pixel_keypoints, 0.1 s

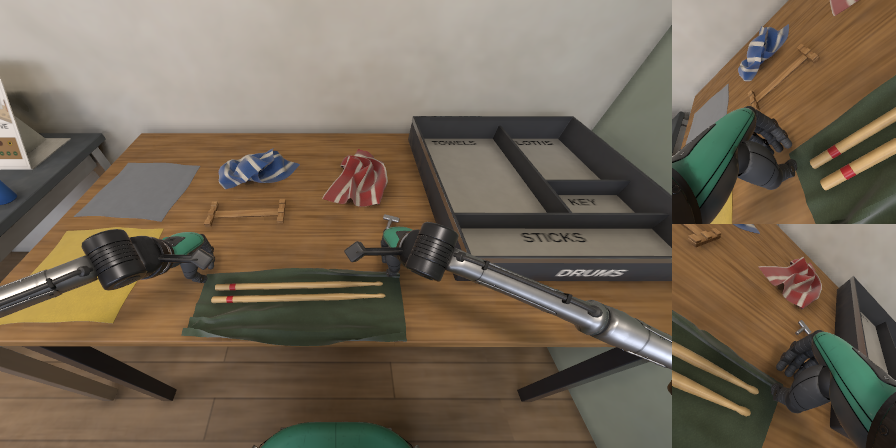R 114 90 580, 0 67 74, 0 -74 67, 18, tips 15 32 124, 21 65 125, 4 65 125, -12 65 121, -28 67 109. L -280 100 575, 0 67 74, 0 74 -67, 18, tips 16 -32 124, 21 -63 125, 4 -65 125, -13 -65 122, -27 -67 109. Base. Head 0 43. Camera 535, 0 -67 -74

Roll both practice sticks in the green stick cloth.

R561514519553576520550557512t500503500i500499500m500499500r500500500l500500500 L347521518368581521373563510t500493498i500505499m500502500r500500500l500500500 B500500500
